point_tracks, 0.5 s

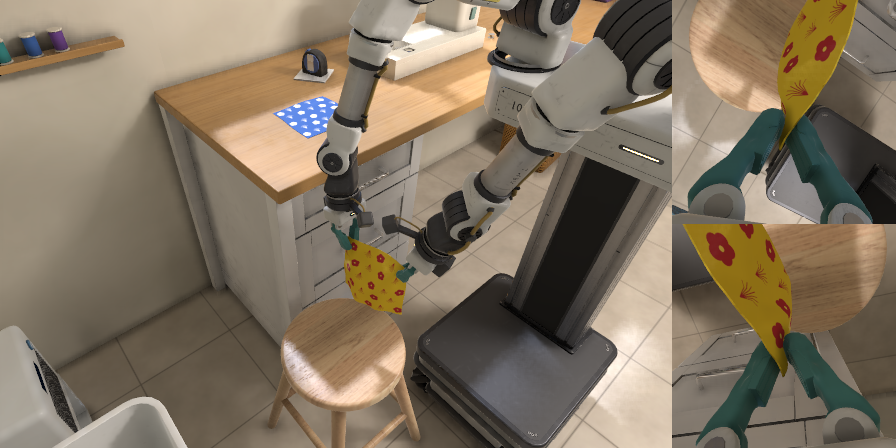R 27 35 883, 13 83 54, -74 44 -50, 1. L 132 91 819, -35 54 77, 53 -56 64, 1. Camera 1332, -1 -75 -66
0: (341.4, 188.8, 0.818)
1: (352.2, 237.9, 0.888)
2: (344.6, 242.7, 0.878)
10: (439.2, 238.6, 0.727)
11: (407.4, 267.5, 0.825)
12: (402.5, 274.7, 0.812)

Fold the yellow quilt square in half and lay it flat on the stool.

0: (341.6, 192.1, 0.823)
1: (352.2, 240.7, 0.894)
2: (345.1, 245.3, 0.884)
10: (438.4, 242.2, 0.731)
11: (406.7, 270.8, 0.830)
12: (402.2, 277.5, 0.817)
